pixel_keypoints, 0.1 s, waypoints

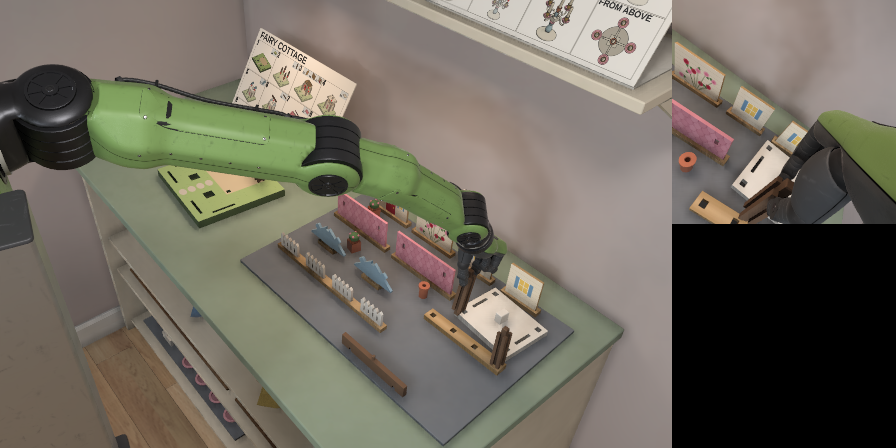R 252 99 1243, -12 79 61, 73 -34 59, 5, tips 15 31 124, 16 58 125, 7 45 64, -10 42 56. Base. Camera 1859, 1 -77 -64

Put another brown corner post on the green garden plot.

R657483487634563488640557486t502519494i503482493m500500501r500499500 B500500500
